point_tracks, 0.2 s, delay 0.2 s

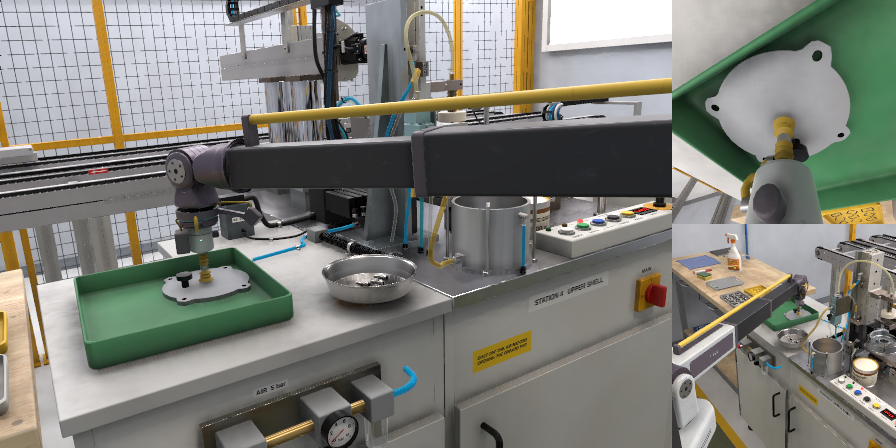R -222 95 955, 6 97 25, 25 23 -94, 40. Camera 338, -6 -97 -26
0: (196.6, 210.4, 0.925)
1: (204.4, 273.2, 0.984)
2: (205.5, 284.6, 0.927)

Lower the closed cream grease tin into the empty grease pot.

0: (210.5, 169.9, 0.902)
1: (216.7, 235.8, 0.963)
2: (216.6, 246.2, 0.907)
